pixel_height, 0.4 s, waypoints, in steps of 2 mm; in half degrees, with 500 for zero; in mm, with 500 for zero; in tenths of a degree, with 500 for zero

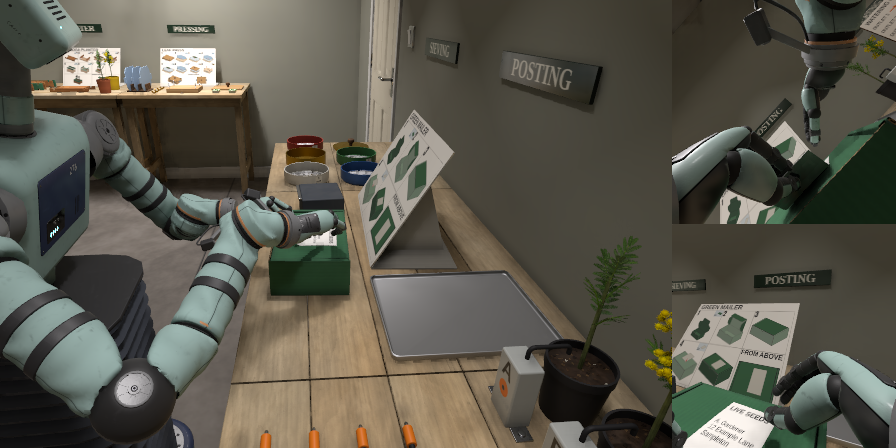R -16 378 751, 19 63 75, 95 -31 2, 13, tips 13 26 105, 17 52 106, 3 52 105. L -91 395 795, 81 59 3, -59 81 0, 0, tips 13 -33 104, 18 -41 105, 3 -42 105. Base. Camera 1318, 0 44 90, 100 -1 0

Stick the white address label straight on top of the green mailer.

R325228458500500500501t500500500i500500500m500500500 L290226461500500500500t500487495i499508497m500504498 B500500500
